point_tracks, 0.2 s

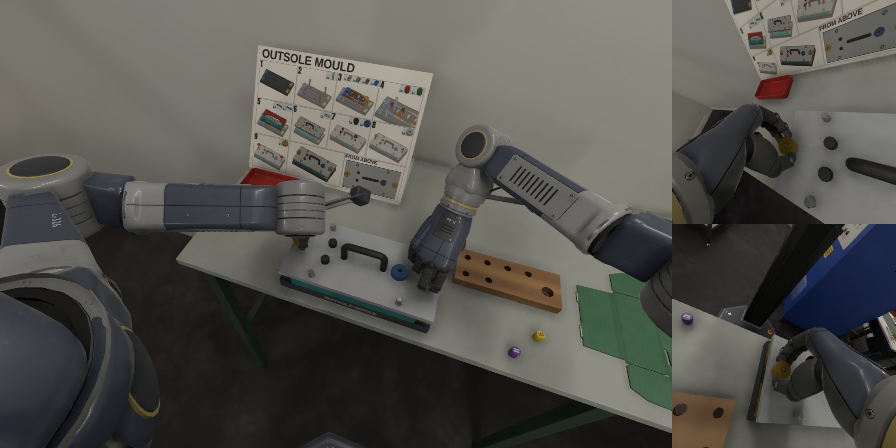R 180 97 606, 0 64 77, -56 64 -53, 21, tips 15 28 124, 23 64 125, 6 64 125, -10 40 63, -21 39 57. L -74 27 664, 0 64 77, 36 72 -59, 21, tips 15 -28 124, 24 -65 125, 6 -63 125, -10 -40 63, -21 -39 57. Base. Camera 605, 0 -64 -77
0: (451.2, 236.2, 0.514)
1: (438.0, 268.2, 0.617)
2: (429.0, 284.6, 0.595)
3: (0.015, 0.028, 0.124)
4: (0.023, 0.064, 0.125)
5: (0.006, 0.064, 0.125)
6: (-0.010, 0.040, 0.063)
7: (-0.021, 0.039, 0.057)
10: (292.2, 194.3, 0.572)
11: (301.1, 244.2, 0.652)
12: (295.1, 229.1, 0.676)
13: (0.015, -0.028, 0.124)
14: (0.024, -0.065, 0.125)
15: (0.006, -0.063, 0.125)
16: (-0.010, -0.040, 0.063)
17: (-0.021, -0.039, 0.057)
base: (0.000, 0.000, 0.000)

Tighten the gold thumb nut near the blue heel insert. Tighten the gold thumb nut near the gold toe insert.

0: (451.0, 236.3, 0.513)
1: (438.7, 272.5, 0.611)
2: (427.9, 279.5, 0.602)
3: (0.017, 0.047, 0.118)
4: (0.022, 0.055, 0.123)
5: (0.005, 0.054, 0.121)
6: (-0.010, 0.040, 0.061)
7: (-0.020, 0.040, 0.054)
10: (292.4, 193.8, 0.572)
11: (297.6, 241.1, 0.657)
12: (298.9, 231.0, 0.673)
13: (0.018, -0.053, 0.115)
14: (0.022, -0.052, 0.121)
15: (0.005, -0.051, 0.120)
16: (-0.010, -0.040, 0.061)
17: (-0.020, -0.040, 0.054)
